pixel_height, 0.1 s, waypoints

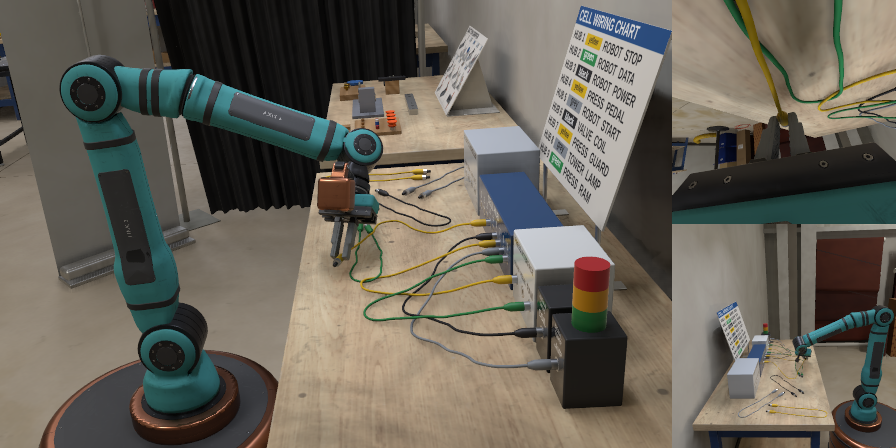R -38 566 1269, -24 72 -65, 94 0 -35, 14. Base. Camera 608, -3 37 93, 100 8 0

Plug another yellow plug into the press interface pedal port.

R350245072500474500487 B500501500
